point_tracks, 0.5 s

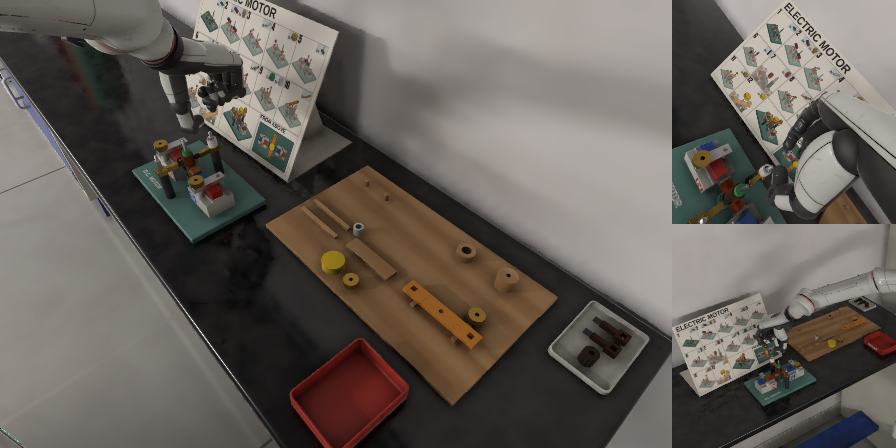R -237 -195 828, 2 64 77, 33 -73 60, 13, tips 25 42 155, 25 91 157, 9 61 104, -14 57 90, -30 55 83. Base. Camera 606, -1 -69 -73
0: (189.7, 58.4, 0.736)
1: (202.9, 123.5, 0.818)
2: (211.9, 113.0, 0.838)
3: (0.025, 0.042, 0.155)
4: (0.025, 0.091, 0.157)
5: (0.009, 0.061, 0.104)
6: (-0.014, 0.057, 0.090)
7: (-0.030, 0.055, 0.083)
base: (0.000, 0.000, 0.000)

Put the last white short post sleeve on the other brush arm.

0: (188.7, 53.6, 0.730)
1: (202.0, 119.8, 0.811)
2: (211.1, 109.3, 0.831)
4: (0.025, 0.090, 0.157)
5: (0.009, 0.062, 0.106)
6: (-0.014, 0.057, 0.093)
7: (-0.030, 0.056, 0.084)
